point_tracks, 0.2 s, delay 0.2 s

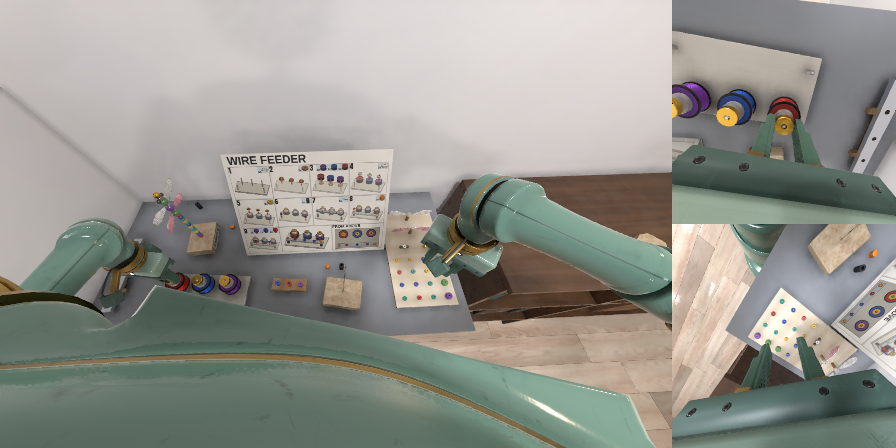R 215 85 471, 0 52 86, -80 -51 31, 36. L -433 140 579, 0 52 86, -100 -8 5, 25. Base. Head 12 59. Camera 641, 0 -52 -86
0: (465.3, 237.1, 0.369)
1: (449.7, 271.1, 0.463)
2: (424.9, 256.0, 0.480)
10: (131.3, 259.6, 0.476)
11: (159.3, 276.3, 0.580)
12: (175.8, 277.9, 0.578)
base: (0.000, 0.000, 0.000)
head: (0.209, 1.029)

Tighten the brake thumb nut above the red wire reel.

0: (465.0, 236.8, 0.369)
1: (449.4, 270.8, 0.463)
2: (424.8, 255.9, 0.480)
10: (131.1, 259.5, 0.476)
11: (166.3, 274.0, 0.583)
12: (168.3, 280.2, 0.575)
head: (0.208, 1.029)
